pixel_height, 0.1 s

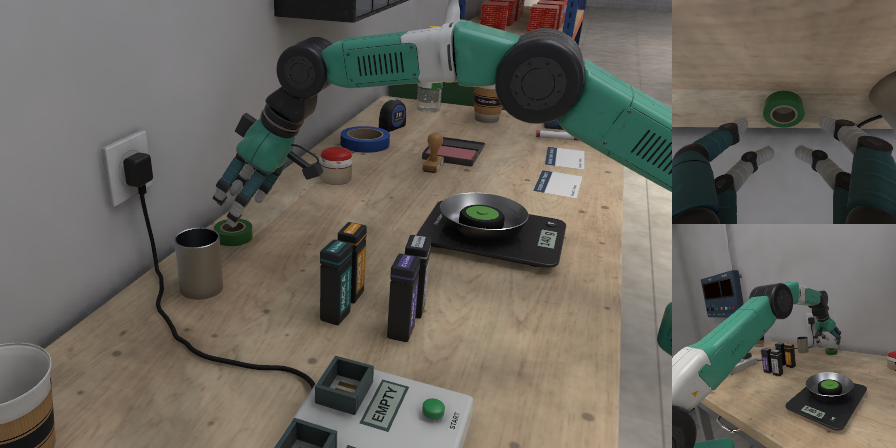R -149 416 917, -46 87 16, -33 0 -94, 79, tips 18 -48 147, 18 47 147, -18 20 144, -18 -20 144. Camera 484, 1 44 90, 100 -1 0

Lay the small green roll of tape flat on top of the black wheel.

R229213042500499500501t500500500i500500500m500500500r500500500
